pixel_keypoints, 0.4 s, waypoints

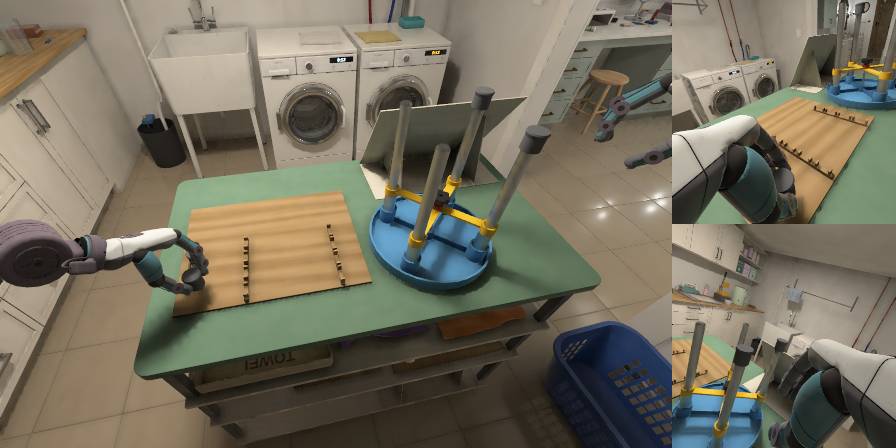R 487 -134 517, -37 54 76, -49 -80 33, 40, tips 22 28 153, 30 88 154, 6 88 154. L -303 113 640, 41 70 58, -33 71 -62, 27, tips 22 -34 153, 30 -81 154, 6 -81 154. Base. Head 6 46. Camera 618, 0 -70 -72

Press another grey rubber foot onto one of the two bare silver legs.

R867287499797399502771365498t500499500i500500500m500500500 L313505475353574485363555471t501484496i499511497m500507498 B500501500
